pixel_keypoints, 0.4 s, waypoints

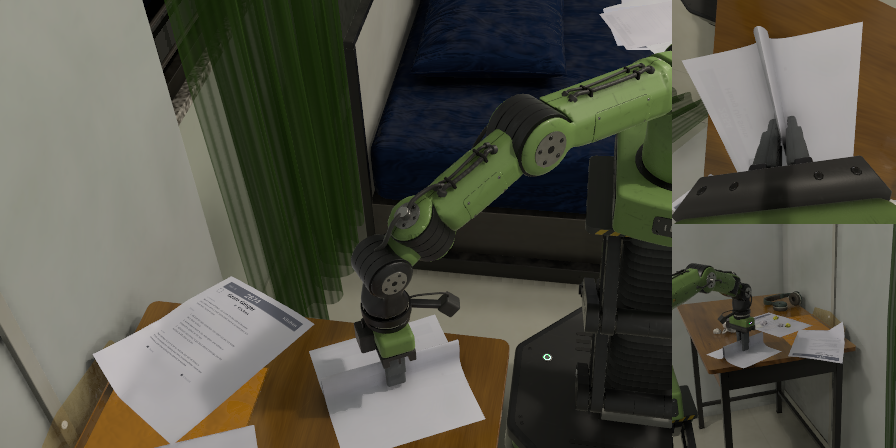R 85 218 1314, 11 73 67, 26 63 -73, 12. Camera 1832, -11 -73 -67

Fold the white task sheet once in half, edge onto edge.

R547585459551661460556680463
